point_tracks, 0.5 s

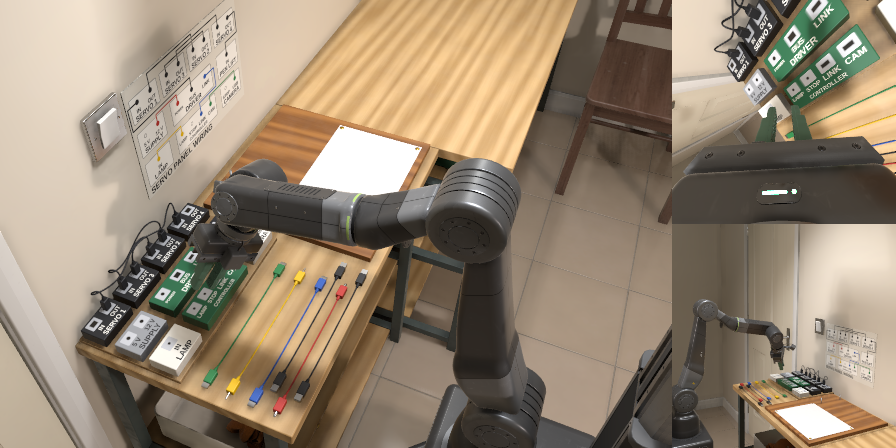R -230 100 1181, -48 71 52, 75 2 67, 21. Base. Camera 1045, 1 -69 -72
0: (231.1, 231.9, 1.119)
1: (193.3, 280.6, 1.167)
2: (213.7, 279.7, 1.195)
base: (0.000, 0.000, 0.000)

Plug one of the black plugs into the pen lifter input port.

0: (260.2, 244.2, 1.119)
1: (222.1, 298.1, 1.156)
2: (244.0, 302.4, 1.175)
